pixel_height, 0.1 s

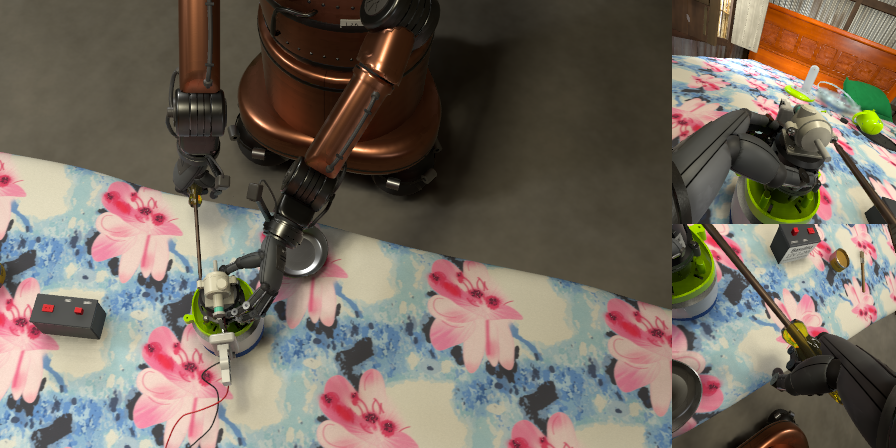R -195 1148 637, 45 89 6, -88 46 -12, 0, tips 15 41 99, 16 36 57, 4 36 57, -8 31 54. L -162 1135 452, -87 35 -36, -38 1 92, 55, tips 14 -4 106, 18 -72 106, 4 -72 105, -11 -75 102. Camera 1273, 1 89 45, 100 -1 0

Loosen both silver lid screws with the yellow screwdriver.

R215188125501500500500t501502499i500502495m500502495r500502495 L225293137500501500485t498460492i500527495m499513497r500505500
